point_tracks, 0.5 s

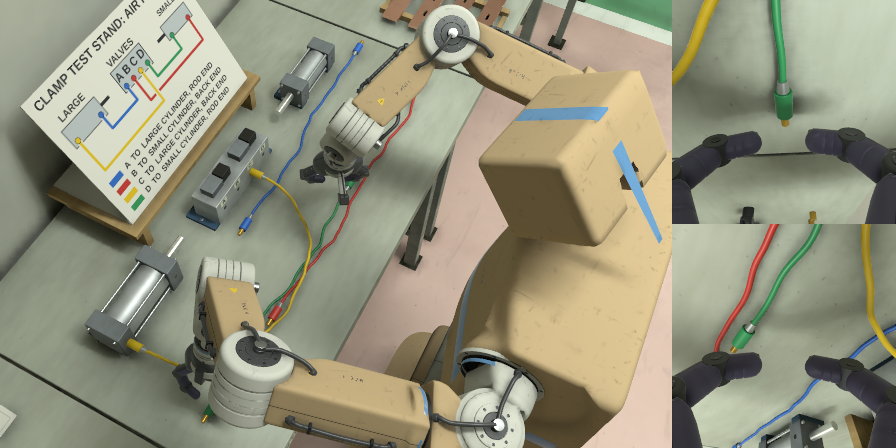R -7 -88 1431, -10 24 97, -99 6 -11, 30, tips 0 -24 130, 0 23 130. L -222 310 1225, -17 74 65, 88 41 -24, 30, tips 0 23 130, 0 -24 130. Base. Camera 1254, 1 -51 -86
0: (337.3, 159.8, 1.315)
1: (343.7, 178.4, 1.433)
2: (319.0, 179.6, 1.428)
3: (0.000, -0.024, 0.130)
4: (0.000, 0.023, 0.130)
10: (210.2, 360.5, 1.146)
11: (218.4, 410.3, 1.219)
12: (193.9, 396.4, 1.230)
13: (0.000, 0.023, 0.130)
14: (0.000, -0.024, 0.130)
base: (0.000, 0.000, 0.000)

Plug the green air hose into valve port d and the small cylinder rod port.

0: (342.4, 153.0, 1.337)
1: (357.1, 174.1, 1.452)
2: (333.5, 168.3, 1.457)
3: (0.000, -0.024, 0.129)
10: (210.2, 360.8, 1.146)
11: (218.4, 410.5, 1.219)
12: (193.9, 396.7, 1.230)
